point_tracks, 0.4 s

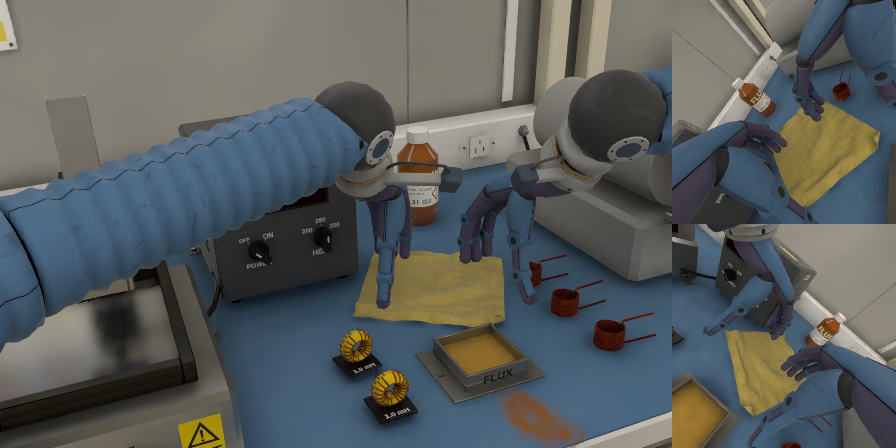R 197 59 794, -7 93 37, -42 -36 83, 98, tips 15 -8 141, 23 105 142, 6 105 142, -10 105 137. L 68 58 822, 8 91 40, -23 41 -88, 112, tips 15 22 140, 23 -105 142, 6 -105 142, -10 -105 137. Camera 463, -5 -90 -43
0: (518.8, 176.3, 0.749)
1: (534.8, 295.9, 0.745)
2: (472.4, 253.1, 0.843)
3: (0.015, -0.008, 0.141)
4: (0.023, 0.105, 0.142)
5: (0.006, 0.105, 0.142)
6: (-0.010, 0.105, 0.137)
10: (385.6, 178.6, 0.774)
11: (381.4, 298.4, 0.764)
12: (398.0, 246.9, 0.881)
13: (0.015, 0.022, 0.140)
14: (0.023, -0.105, 0.142)
15: (0.006, -0.105, 0.142)
16: (-0.010, -0.105, 0.137)

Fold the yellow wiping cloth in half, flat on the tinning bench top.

0: (517.1, 179.2, 0.748)
1: (526.6, 294.0, 0.753)
2: (478.2, 260.6, 0.831)
3: (0.015, 0.001, 0.143)
4: (0.023, 0.087, 0.142)
5: (0.006, 0.088, 0.142)
6: (-0.010, 0.088, 0.137)
10: (385.8, 180.2, 0.778)
11: (381.2, 292.3, 0.782)
12: (393.9, 254.2, 0.870)
13: (0.015, 0.005, 0.142)
14: (0.023, -0.087, 0.142)
15: (0.006, -0.087, 0.142)
16: (-0.010, -0.088, 0.137)
